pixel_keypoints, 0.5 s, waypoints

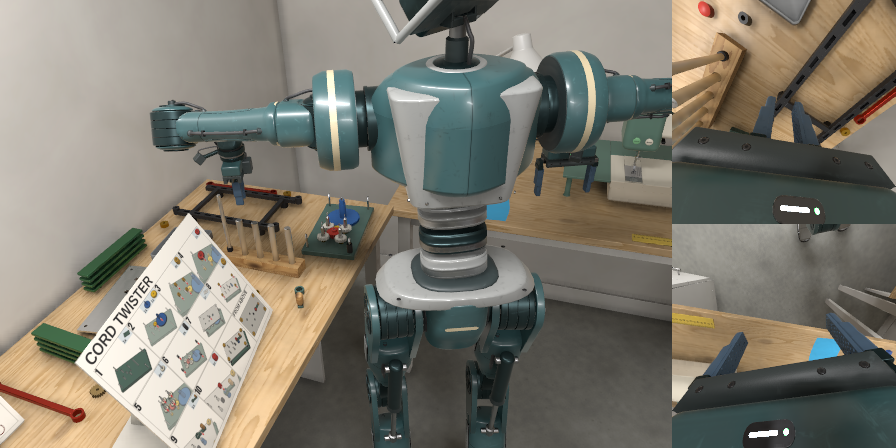R 558 -88 1369, 7 83 55, -100 8 2, 110. L -258 -72 1498, 7 83 55, -1 -55 84, 24. Base. Camera 869, -7 -83 -55

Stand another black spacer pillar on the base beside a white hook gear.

R731380500750443500697449500 L362412498378464496373476497 B499500500
